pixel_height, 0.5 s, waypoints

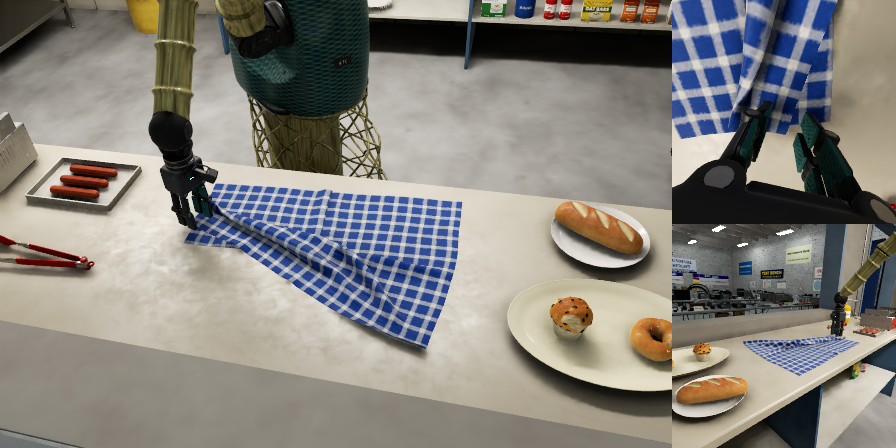R -386 905 1085, 0 100 0, -57 0 -82, 39. Camera 940, -4 66 75, 100 6 0

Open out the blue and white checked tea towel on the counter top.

R196218017500500500498
